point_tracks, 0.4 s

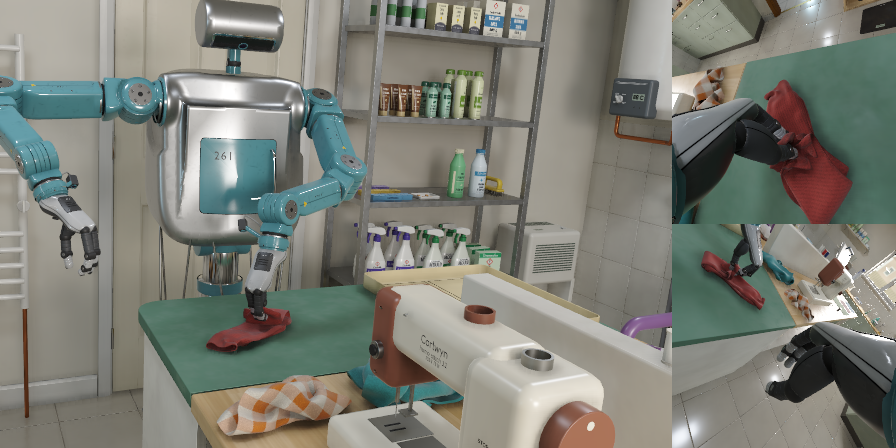R -508 80 1397, -8 97 21, 84 18 -51, 35, tips 15 22 124, 21 72 126, 4 72 126. L -159 186 1497, 0 87 49, 24 -48 84, 0, tips 16 -38 126, 21 -52 126, 5 -53 125. Base. Camera 1417, 7 -97 -21
0: (77.1, 204.1, 1.372)
1: (67.8, 260.9, 1.411)
2: (86.4, 266.8, 1.383)
3: (0.015, 0.022, 0.124)
4: (0.021, 0.072, 0.126)
5: (0.004, 0.072, 0.126)
10: (256.4, 263.6, 1.438)
11: (261.1, 308.7, 1.506)
12: (258.0, 314.2, 1.489)
13: (0.016, -0.038, 0.126)
14: (0.021, -0.052, 0.126)
15: (0.005, -0.053, 0.125)
base: (0.000, 0.000, 0.000)

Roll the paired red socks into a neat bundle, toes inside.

0: (76.8, 204.2, 1.371)
1: (67.6, 261.0, 1.411)
2: (86.2, 266.9, 1.383)
3: (0.015, 0.021, 0.125)
5: (0.004, 0.072, 0.125)
10: (255.5, 263.5, 1.433)
11: (262.7, 304.3, 1.516)
12: (253.3, 320.5, 1.465)
13: (0.015, -0.019, 0.124)
14: (0.021, -0.074, 0.125)
15: (0.004, -0.073, 0.125)
